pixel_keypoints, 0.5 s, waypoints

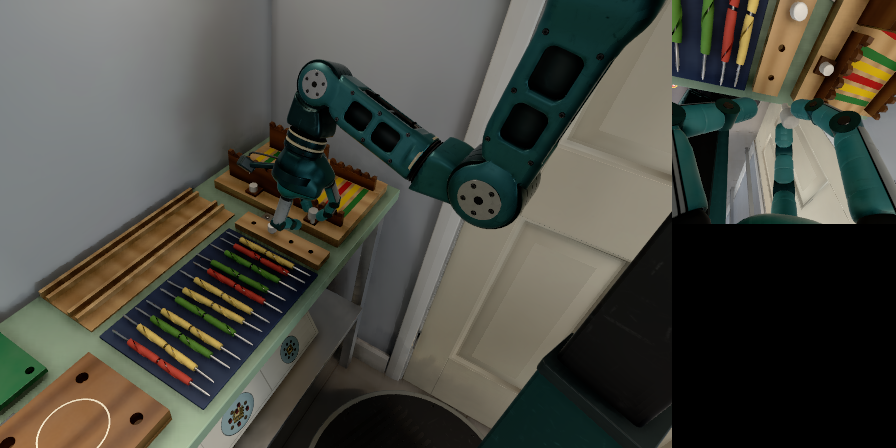R -45 -20 800, 6 54 84, 63 -67 39, 29, tips 0 -35 140, 15 8 155, -15 8 155. Base. Camera 653, 10 -73 -67

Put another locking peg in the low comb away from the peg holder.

R506340668503412653514397643t500500500i489493495m511493495 B500500500
